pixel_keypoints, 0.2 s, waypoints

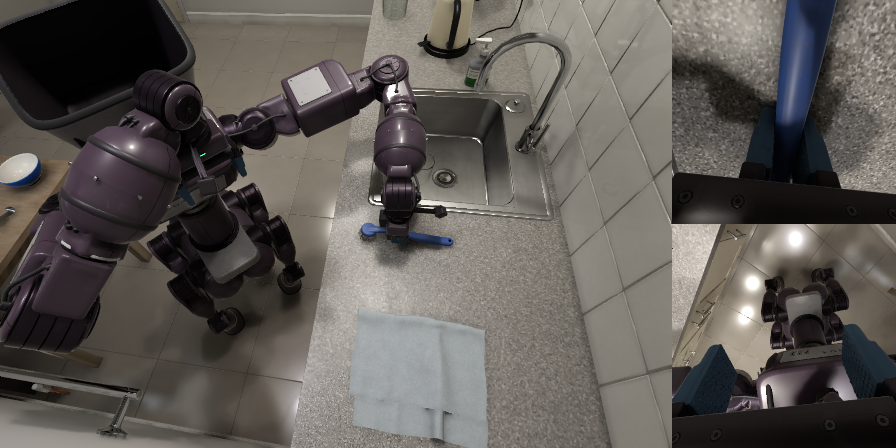R -222 -79 642, 6 53 84, -80 53 -27, 94. L 168 30 946, 15 55 82, -18 83 -52, 18. Camera 1749, -6 -54 -84

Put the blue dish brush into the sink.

R351358500405411500349458500 L563469481562514488562505478
